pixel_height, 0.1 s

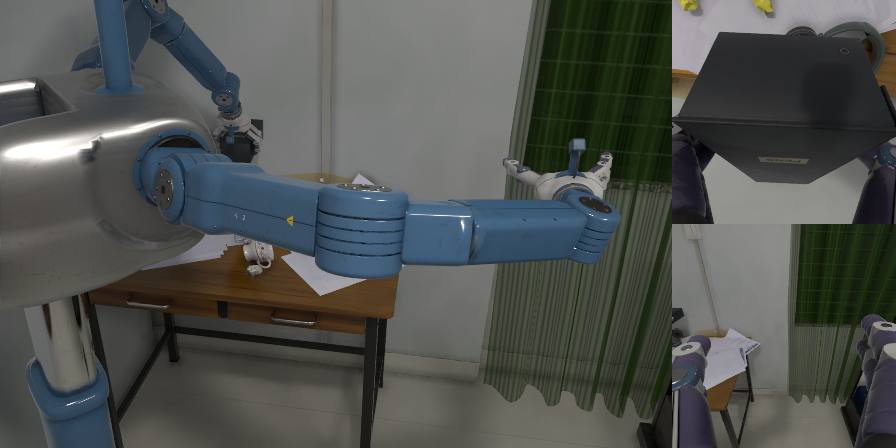R 361 435 967, 15 6 99, 99 -7 -15, 126, tips 0 -75 146, 12 74 147, -12 74 147. L -266 759 1778, 5 88 47, -100 0 10, 78, tips 0 49 145, 12 -46 146, -12 -46 147. Camera 978, 1 49 87, 100 -2 0

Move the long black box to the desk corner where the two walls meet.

R557164543500500501500i500500500m500500500 L223151201500500501485t500468495i500531495m500531495
